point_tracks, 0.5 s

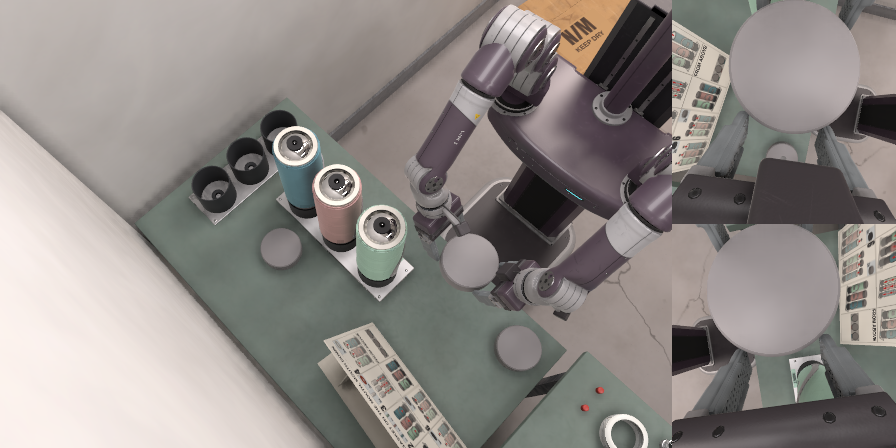R 239 37 1203, 32 59 74, -71 67 -22, 73. L 331 123 1167, -26 5 97, 70 -68 22, 73. Base. Camera 1574, -4 -35 -94
0: (434.9, 206.4, 1.114)
1: (459.3, 226.0, 1.213)
2: (430.8, 254.7, 1.193)
10: (525.6, 284.9, 1.051)
11: (506.1, 266.1, 1.177)
12: (477.7, 297.0, 1.157)
base: (0.000, 0.000, 0.000)

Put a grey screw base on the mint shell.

0: (435.7, 207.0, 1.114)
1: (460.5, 226.9, 1.213)
2: (432.3, 255.4, 1.192)
10: (524.2, 283.3, 1.053)
11: (504.3, 264.3, 1.179)
12: (476.2, 294.9, 1.159)
base: (0.007, -0.018, 0.000)
